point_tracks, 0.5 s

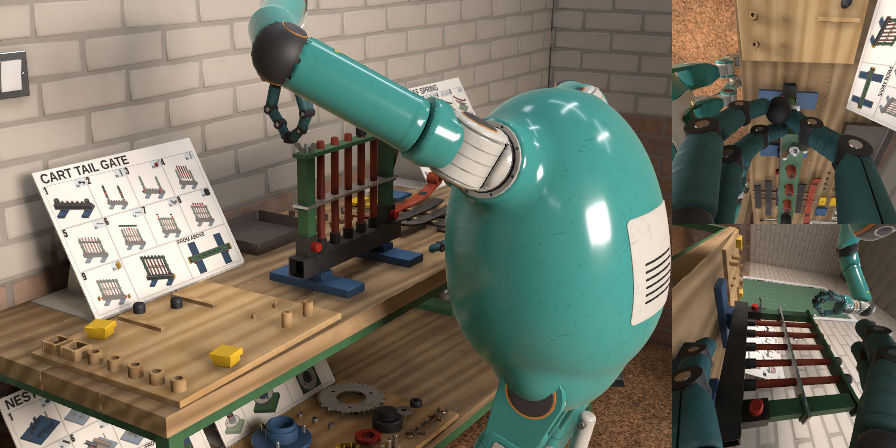R 234 -16 2076, -75 -3 -66, 28 -92 -28, 126, tips 0 -75 146, 12 74 147, -12 74 147. L -86 -171 1806, 1 96 28, -82 -16 55, 5, tips 0 11 144, 12 -20 147, -12 -3 145. Base. Camera 1523, -1 -96 -28
0: (481.6, 217.0, 2.154)
1: (434.3, 246.5, 2.096)
2: (455.5, 183.5, 2.055)
3: (0.000, -0.075, 0.146)
4: (0.012, 0.074, 0.147)
5: (-0.012, 0.074, 0.147)
10: (287.3, 65.8, 1.772)
11: (283.2, 130.0, 1.813)
12: (294.0, 131.4, 1.799)
13: (0.000, 0.011, 0.144)
14: (0.012, -0.020, 0.147)
15: (-0.012, -0.003, 0.145)
base: (0.000, 0.000, 0.000)

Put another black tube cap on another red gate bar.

0: (481.7, 217.3, 2.155)
1: (434.5, 246.9, 2.096)
2: (455.5, 183.8, 2.055)
10: (314.9, 57.2, 1.859)
11: (311.6, 118.8, 1.898)
12: (319.9, 119.8, 1.887)
13: (0.000, 0.001, 0.140)
14: (0.012, -0.003, 0.140)
